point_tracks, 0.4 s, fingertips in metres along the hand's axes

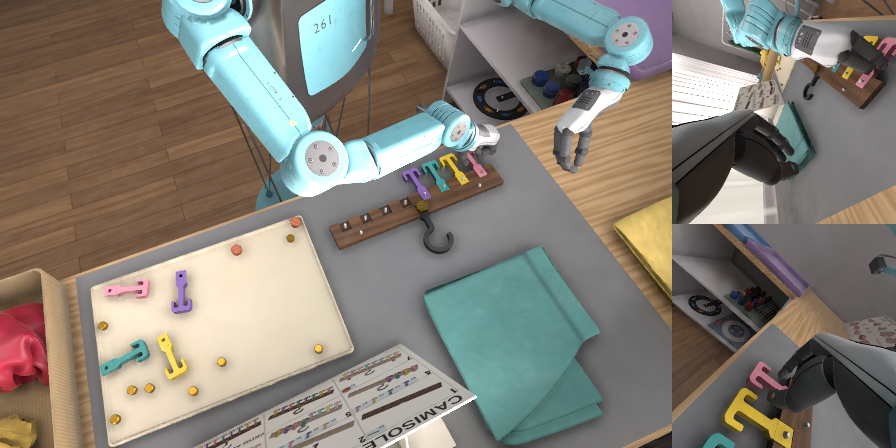R 312 -149 1051, 9 45 89, 93 -36 9, 11, tips 15 29 125, 15 66 125, 6 44 74. L 455 -118 887, 21 83 51, 86 -41 31, 10, tips 15 -34 124, 21 -59 125, 4 -59 125. Base. Camera 880, -5 -49 -87
0: (483.0, 123.4, 0.944)
1: (466.4, 159.5, 1.049)
2: (478.7, 154.8, 1.052)
3 thumb: (0.015, 0.029, 0.125)
4 index: (0.015, 0.066, 0.125)
5 middle: (0.006, 0.044, 0.074)
10: (575.6, 100.7, 0.825)
11: (577.9, 158.4, 0.891)
12: (566.9, 164.2, 0.882)
13 thumb: (0.015, -0.034, 0.124)
14 index: (0.021, -0.059, 0.125)
15 middle: (0.004, -0.059, 0.125)
base: (0.000, 0.000, 0.000)

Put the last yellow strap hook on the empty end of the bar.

0: (480.4, 122.9, 0.930)
1: (463.8, 159.7, 1.036)
2: (476.2, 154.9, 1.038)
3 thumb: (0.015, 0.028, 0.125)
10: (575.6, 100.7, 0.825)
11: (578.0, 158.4, 0.891)
12: (566.8, 164.2, 0.882)
